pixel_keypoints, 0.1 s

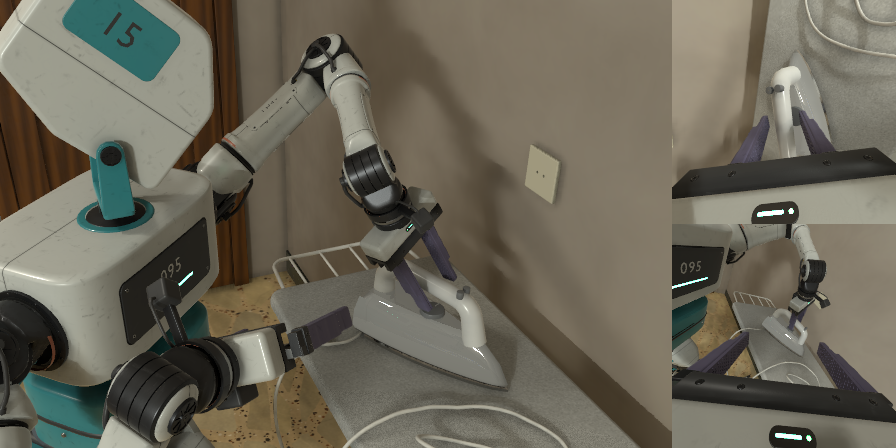R -54 126 878, 41 -9 91, 87 -25 -42, 128. L 160 103 1192, 44 69 57, -64 69 -34, 56. Camera 1669, 0 -87 -49

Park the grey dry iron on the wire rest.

L569518500591605506605582494
